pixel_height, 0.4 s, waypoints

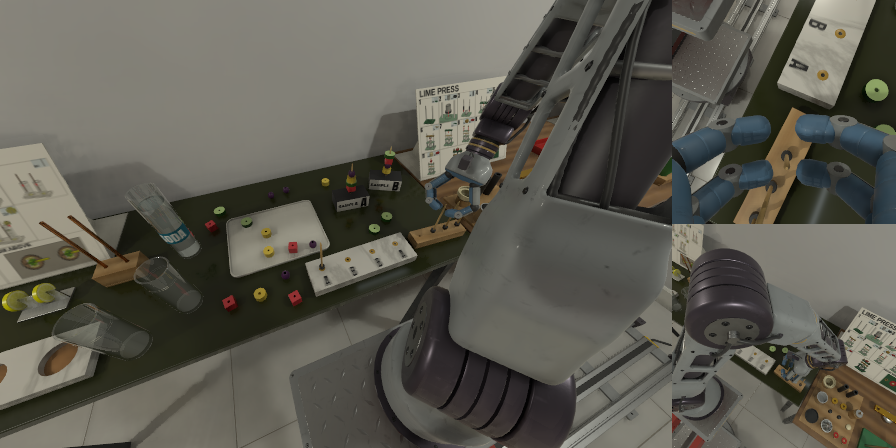R 264 400 393, -36 85 -38, -72 0 69, 16, tips 18 -16 130, 18 16 130, -18 16 131, -18 -16 131. Base. Head -21 48. Camera 519, 0 75 66, 100 0 0

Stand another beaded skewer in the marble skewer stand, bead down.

R441212119500500500495t500505500i500497500m500496500r500504500
